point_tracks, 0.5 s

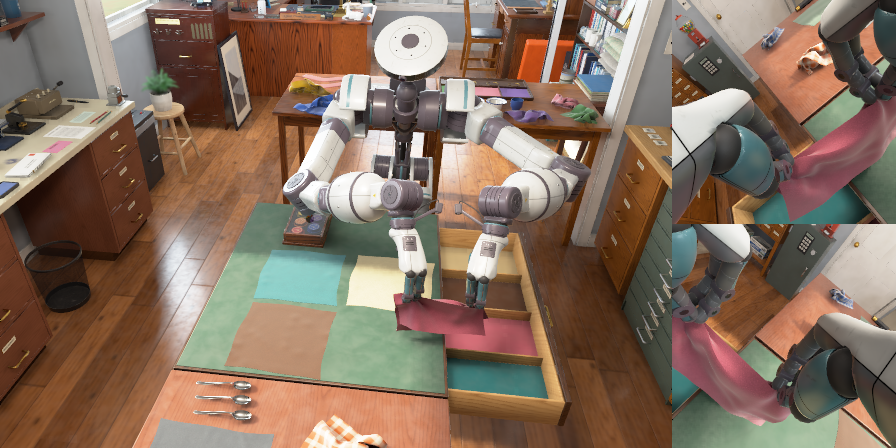R 192 176 1353, 0 84 54, 4 54 -84, 0, tips 20 57 150, 31 68 154, 6 69 153. L 349 188 1333, -1 84 53, 31 -51 81, 0, tips 22 -58 149, 29 -69 154, 6 -66 152. Base. Camera 1849, 0 -84 -55
0: (413.6, 253.9, 1.288)
1: (409.0, 289.2, 1.362)
2: (410.2, 294.2, 1.345)
3: (0.020, 0.057, 0.150)
4: (0.031, 0.068, 0.154)
5: (0.006, 0.069, 0.153)
10: (480.2, 258.9, 1.269)
11: (473.3, 294.8, 1.341)
12: (472.6, 299.7, 1.325)
13: (0.022, -0.058, 0.149)
14: (0.029, -0.069, 0.154)
15: (0.006, -0.066, 0.152)
base: (0.000, 0.000, 0.000)

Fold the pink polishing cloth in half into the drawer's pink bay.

0: (444.2, 250.8, 1.299)
1: (438.0, 285.9, 1.373)
2: (439.6, 290.9, 1.356)
3: (0.026, 0.085, 0.136)
4: (0.029, 0.046, 0.143)
5: (0.007, 0.059, 0.149)
10: (510.9, 254.8, 1.280)
11: (502.4, 290.4, 1.353)
12: (502.0, 295.3, 1.337)
13: (0.026, -0.083, 0.136)
14: (0.029, -0.046, 0.144)
15: (0.007, -0.058, 0.149)
